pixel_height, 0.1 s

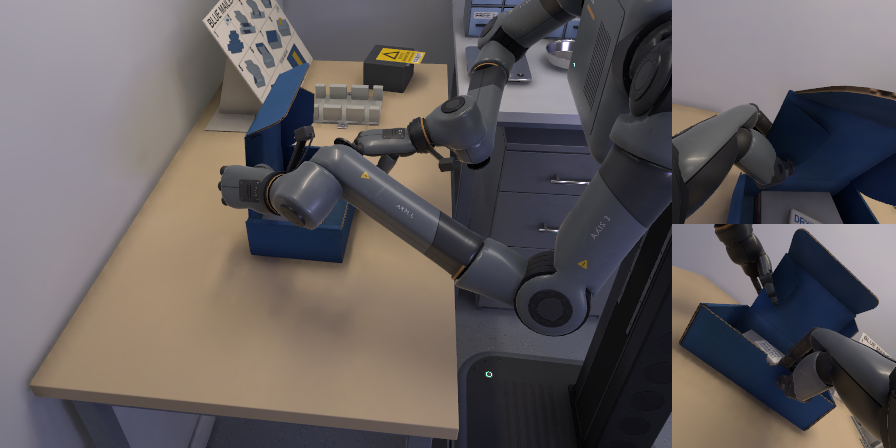R 22 635 907, -44 90 4, -89 -44 9, 0, tips 16 43 121, 24 56 125, 6 55 124, -13 55 122. L -160 561 831, -2 50 87, 100 3 1, 4, tips 16 -28 122, 23 -46 124, 6 -50 124, -13 -53 120. Base. Camera 699, -2 63 78, 100 3 0

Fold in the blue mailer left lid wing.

R355187052500500499500t505527486i498478490m500490495r501492497 L249175137500500500496t500501500i500499500m500499500r500499500 B500500500
